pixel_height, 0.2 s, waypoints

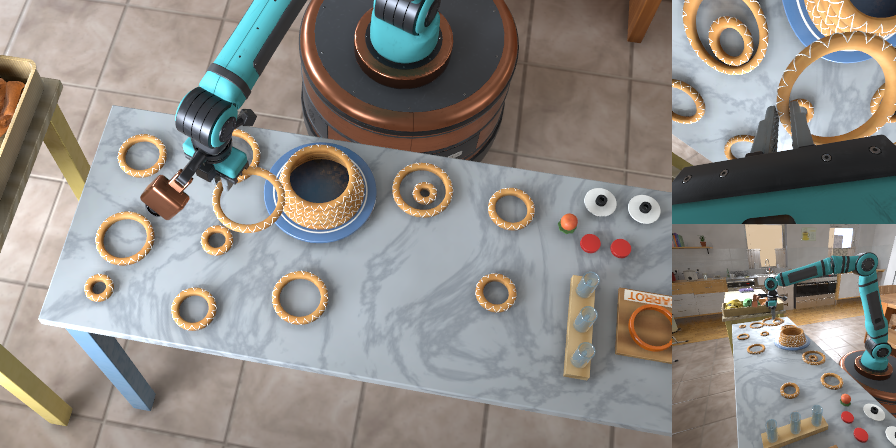R -226 1497 809, 0 100 0, 86 0 -52, 16. Camera 1620, -1 90 43, 100 1 0

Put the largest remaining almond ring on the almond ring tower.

R250168123500500499494
